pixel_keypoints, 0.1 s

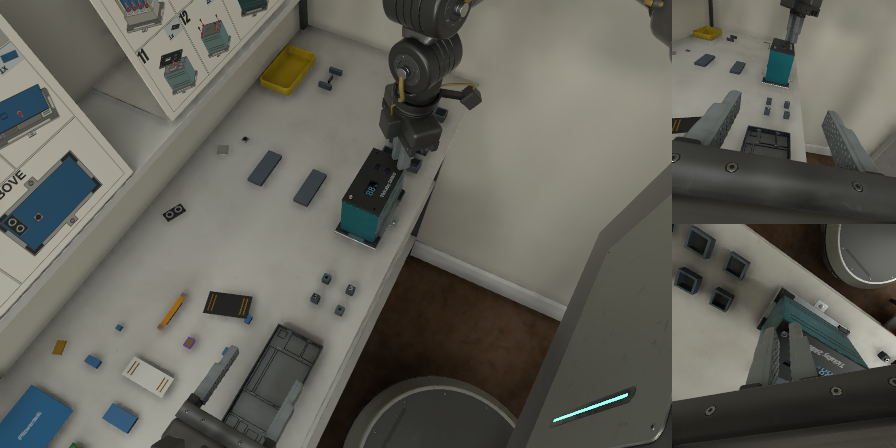R 111 -112 791, -3 51 86, 33 82 -47, 12. L -93 188 586, 45 -68 58, 89 40 -22, 84. Base. Camera 1585, 2 -51 -86

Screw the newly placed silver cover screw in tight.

R576323499558390498570408501 B500500500
